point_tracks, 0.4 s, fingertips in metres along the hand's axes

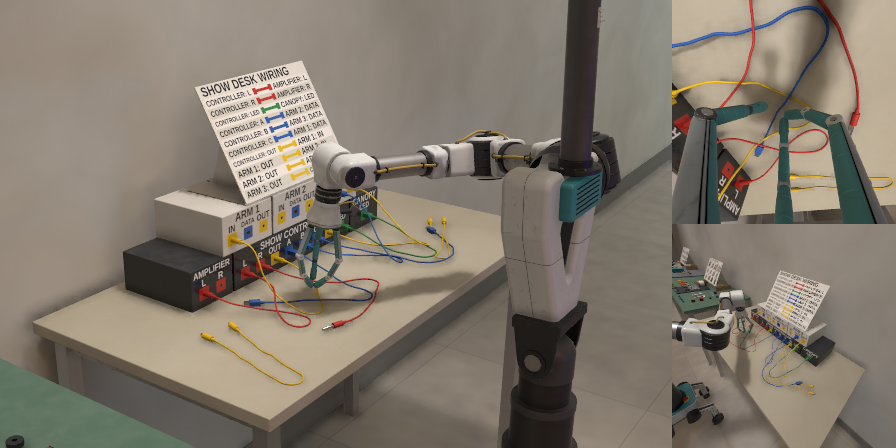R -50 134 2174, -15 93 34, 8 35 -93, 20, tips 0 -35 199, 6 3 199, -6 3 200. Base. Camera 940, 1 -94 -35
0: (320.8, 232.9, 2.134)
1: (312.7, 277.5, 2.193)
2: (313.7, 284.6, 2.155)
3 thumb: (0.000, -0.035, 0.199)
4 index: (0.006, 0.003, 0.199)
5 middle: (-0.006, 0.003, 0.200)
base: (0.000, 0.000, 0.000)

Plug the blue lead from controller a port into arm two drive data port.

0: (314.2, 239.7, 2.136)
1: (310.0, 284.3, 2.196)
2: (310.4, 291.4, 2.159)
5 middle: (-0.006, 0.003, 0.199)
